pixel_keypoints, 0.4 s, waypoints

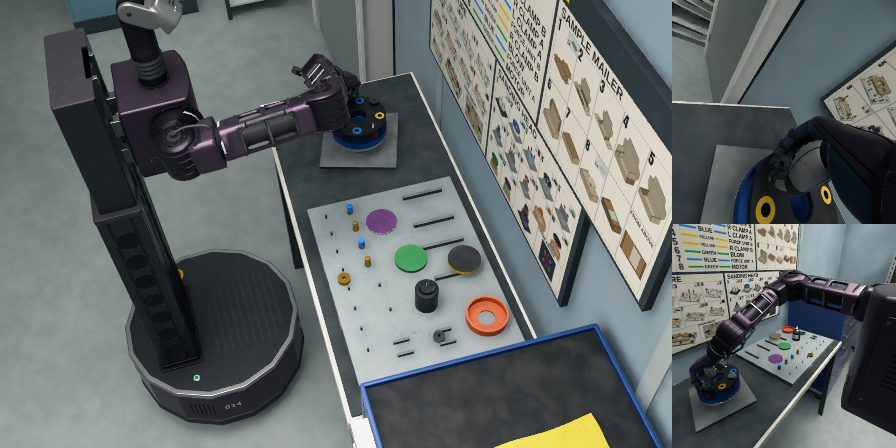R 19 -322 2124, 6 62 78, 63 -64 45, 17, tips 12 23 104, 20 52 105, 6 54 105, -8 33 49, -18 33 45. Base. Camera 1577, -7 -62 -78

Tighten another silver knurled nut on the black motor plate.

R504260500503316503511312496t502517495i498491497m499491497r500501499l500501499 B500500500
